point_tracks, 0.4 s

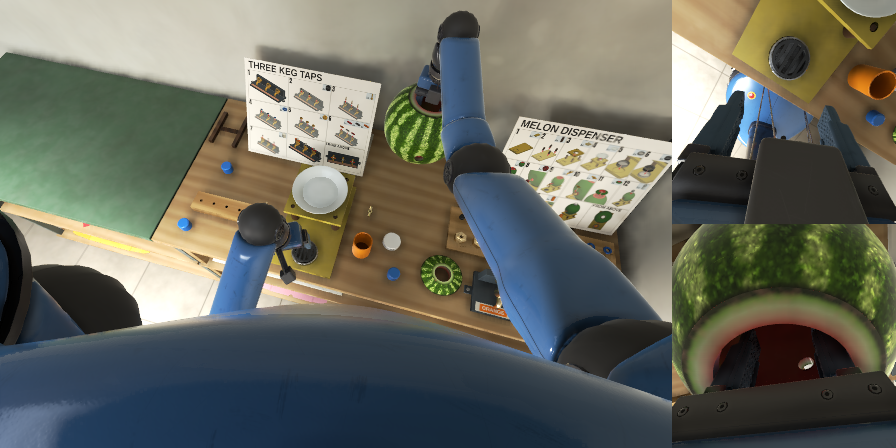R 247 -295 816, 0 40 92, 92 37 -16, 54. L -114 53 741, 7 24 97, 98 -17 -3, 80. Base. Camera 898, 0 -40 -92
0: (440.8, 75.5, 0.707)
1: (413.4, 109.1, 0.822)
2: (440.0, 117.6, 0.810)
10: (275.6, 235.1, 0.625)
11: (308.6, 241.2, 0.740)
12: (268.3, 248.3, 0.743)
base: (0.000, 0.000, 0.000)

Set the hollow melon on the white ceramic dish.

0: (447.2, 59.1, 0.665)
1: (416.2, 96.5, 0.782)
2: (446.7, 106.0, 0.769)
10: (271.9, 228.9, 0.590)
11: (307.2, 236.2, 0.705)
12: (265.0, 243.6, 0.708)
